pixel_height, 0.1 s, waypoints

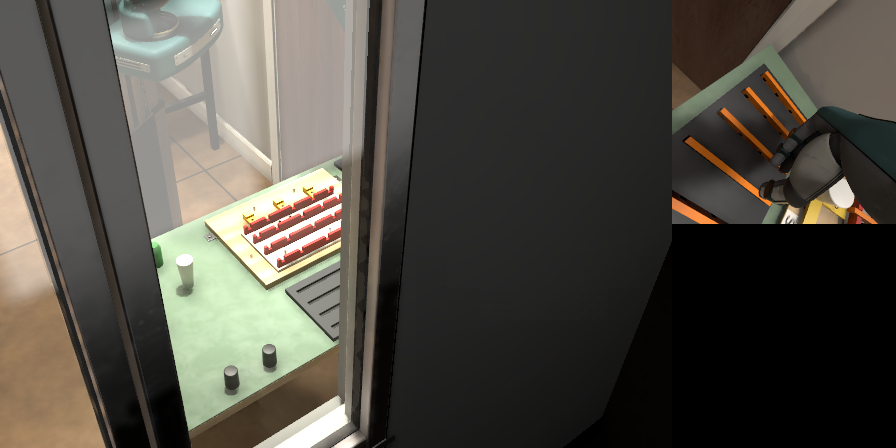R 167 1187 1685, -14 92 -36, 80 33 50, 19, tips 15 15 124, 21 47 121, 4 50 122. Base. Camera 1257, 1 66 75, 100 -1 0

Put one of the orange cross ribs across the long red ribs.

R425125060502501499501t500501500i500500500m500500500 B501500501
